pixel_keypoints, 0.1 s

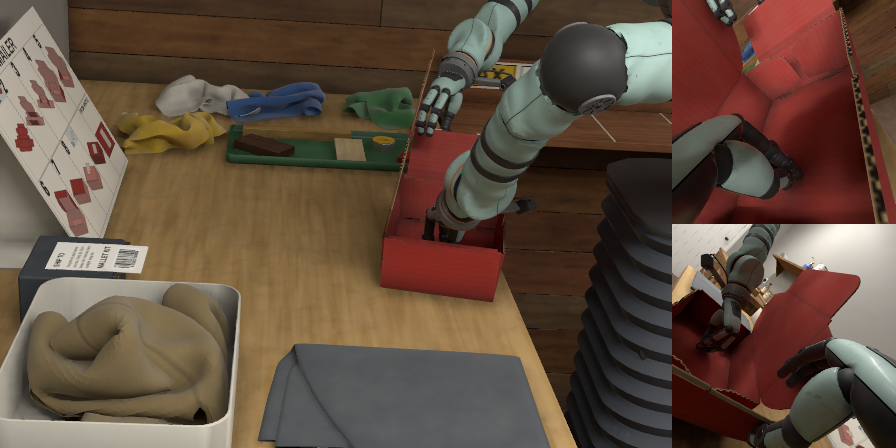R 156 -143 1642, -29 96 -3, -40 -15 -91, 53, tips 13 6 105, 18 72 105, 4 71 105. L 156 49 1495, 1 85 53, 43 47 -77, 0, tips 11 -41 102, 17 -38 104, 3 -39 102. Base. Camera 645, 7 -91 -40

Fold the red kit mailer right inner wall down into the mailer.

R612253491598368492584356495t501501500i500500500m499500501 L610448501609561501602550501t506479487i498516491m501507497 B500500500
